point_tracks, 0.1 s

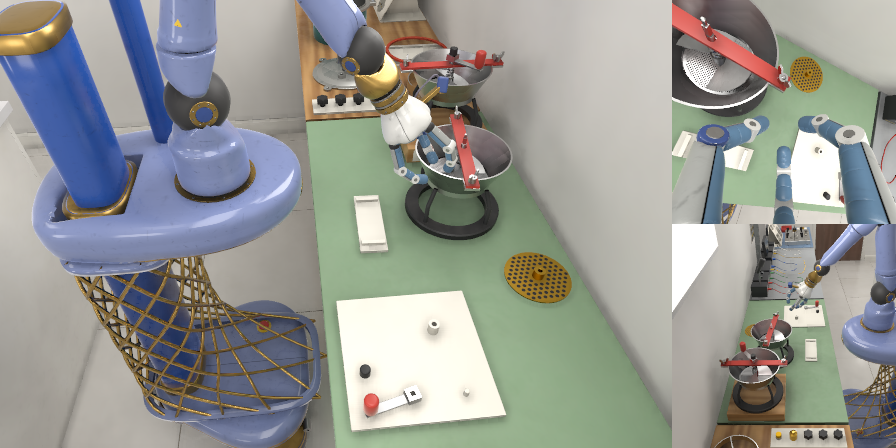R 178 -105 859, 56 64 53, -6 67 -74, 39, tips 0 -28 147, 23 14 147, -24 14 147. Base. Camera 755, -1 -71 -70
0: (401.0, 115.6, 0.795)
1: (431.1, 156.3, 0.881)
2: (434.1, 175.1, 0.838)
3: (0.000, -0.028, 0.147)
4: (0.023, 0.014, 0.147)
5: (-0.024, 0.014, 0.147)
base: (0.000, 0.000, 0.000)

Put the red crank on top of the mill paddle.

0: (393.5, 139.3, 0.767)
1: (424.9, 184.1, 0.847)
2: (426.2, 203.1, 0.801)
4: (0.024, 0.014, 0.147)
